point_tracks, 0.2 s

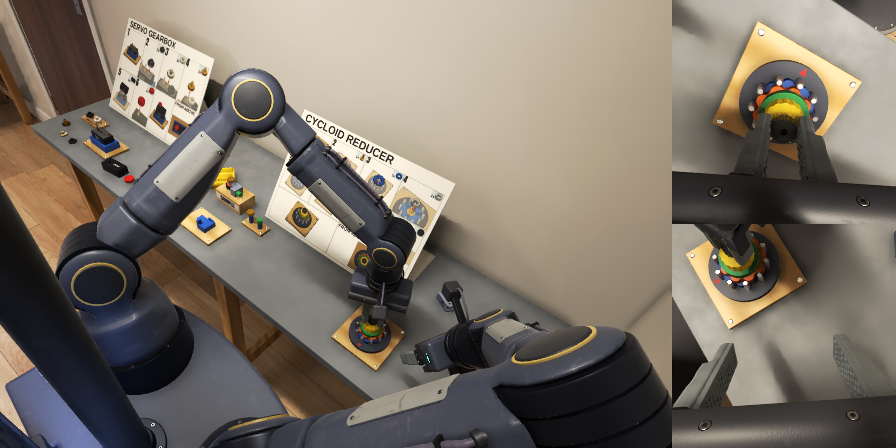R 168 232 795, -27 32 91, 91 -24 35, 79. L 76 191 874, -8 71 69, -96 -24 14, 20. Base. Camera 809, 8 -71 -70
0: (460.4, 344.7, 0.686)
1: (403.0, 357.8, 0.778)
2: (447.4, 339.7, 0.812)
10: (381.6, 280.6, 0.790)
11: (362.8, 314.7, 0.876)
12: (382.2, 320.0, 0.871)
base: (0.000, 0.000, 0.000)

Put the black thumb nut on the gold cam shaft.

0: (460.4, 344.7, 0.686)
1: (403.1, 357.9, 0.778)
2: (447.5, 339.8, 0.812)
10: (381.3, 281.1, 0.790)
11: (367.8, 315.4, 0.877)
12: (376.4, 320.4, 0.870)
